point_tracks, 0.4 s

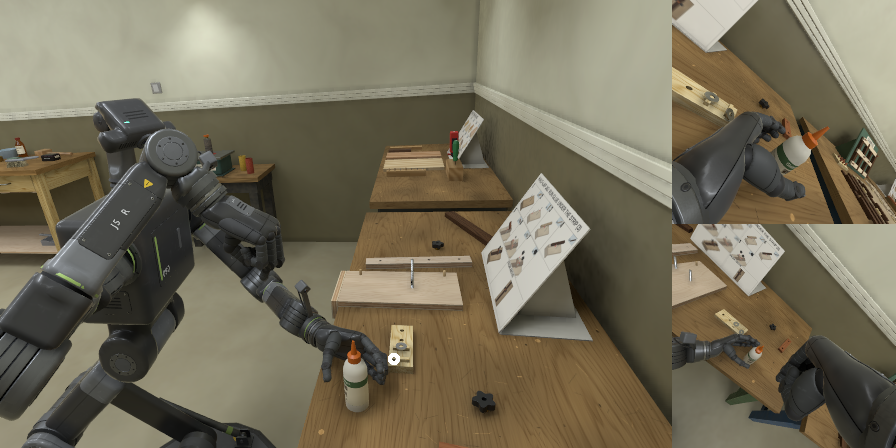R -118 80 656, 7 93 36, 100 -5 -7, 0, tips 21 44 80, 17 48 124, 6 44 75, -10 40 66, -22 39 60. L 34 277 766, 8 44 -90, -99 10 -4, 84, tips 15 3 124, 21 -96 126, 4 -96 125, -12 -97 122, -28 -98 106. Base. Camera 1466, -7 -93 -37
0: (250.3, 201.9, 0.612)
1: (255.1, 273.4, 0.657)
2: (267.5, 272.9, 0.655)
3: (0.021, 0.044, 0.080)
4: (0.017, 0.048, 0.124)
5: (0.006, 0.044, 0.075)
6: (-0.010, 0.040, 0.066)
7: (-0.022, 0.039, 0.060)
10: (346.2, 328.6, 0.874)
11: (325.3, 374.8, 0.764)
12: (380.7, 368.4, 0.769)
13: (0.015, 0.003, 0.124)
14: (0.021, -0.096, 0.126)
15: (0.004, -0.096, 0.125)
16: (-0.012, -0.097, 0.122)
17: (-0.028, -0.098, 0.106)
base: (0.000, 0.000, 0.000)

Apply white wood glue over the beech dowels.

0: (250.1, 201.6, 0.612)
1: (255.0, 273.2, 0.657)
2: (267.4, 272.7, 0.655)
3: (0.022, 0.044, 0.081)
4: (0.018, 0.048, 0.124)
5: (0.006, 0.043, 0.075)
10: (346.7, 329.9, 0.871)
11: (327.6, 376.3, 0.761)
12: (379.9, 370.3, 0.766)
13: (0.015, -0.003, 0.124)
14: (0.021, -0.092, 0.126)
15: (0.004, -0.091, 0.125)
16: (-0.012, -0.092, 0.122)
17: (-0.028, -0.096, 0.107)
